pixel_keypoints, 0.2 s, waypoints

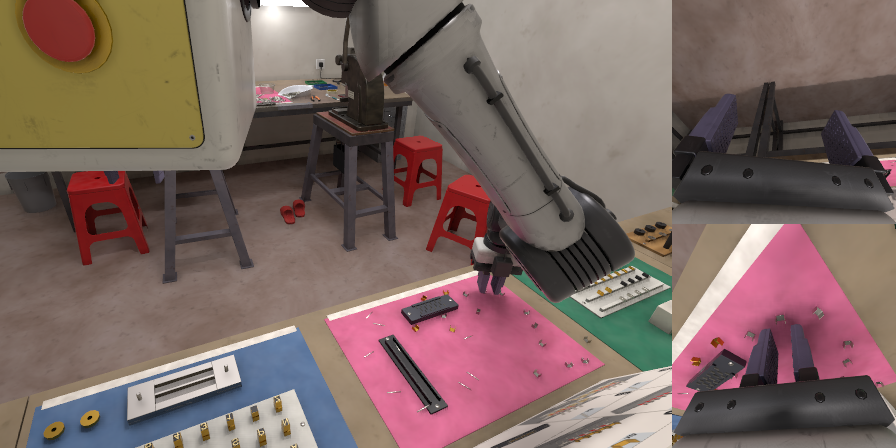R 334 132 821, -3 86 50, 99 10 -10, 18. L -477 -114 898, -3 86 51, 99 -2 11, 94. Base. Camera 554, 3 -86 -51

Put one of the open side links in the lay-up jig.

R661513526639580524657583524 L288353500 B500500500
